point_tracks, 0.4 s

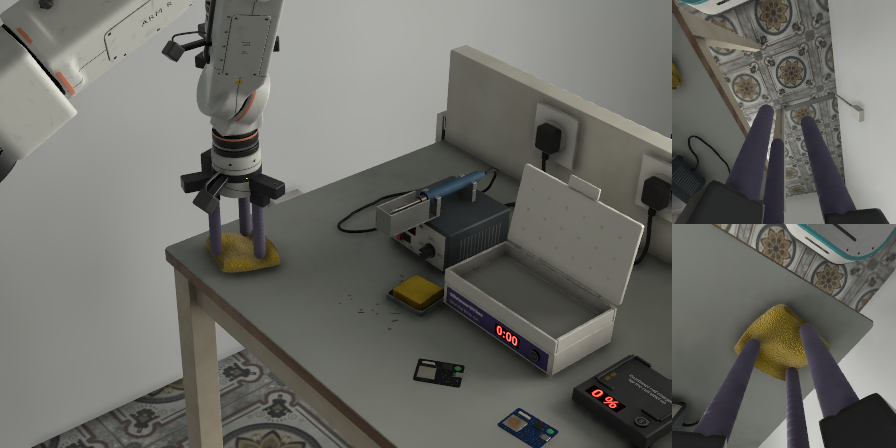R -139 27 1624, 0 85 53, -92 20 -33, 56. L -167 -180 1786, -1 85 53, -56 -45 70, 40. Camera 919, 1 -84 -54
0: (236.0, 169.2, 1.560)
1: (264.2, 236.0, 1.636)
2: (214.4, 246.8, 1.611)
10: (226.9, 40.1, 1.722)
11: (220.9, 103.3, 1.807)
12: (239.4, 117.4, 1.765)

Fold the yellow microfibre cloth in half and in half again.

0: (236.3, 171.3, 1.562)
1: (261.2, 238.6, 1.636)
2: (218.2, 248.0, 1.615)
10: (226.9, 40.0, 1.722)
11: (220.9, 103.3, 1.807)
12: (239.4, 117.4, 1.765)
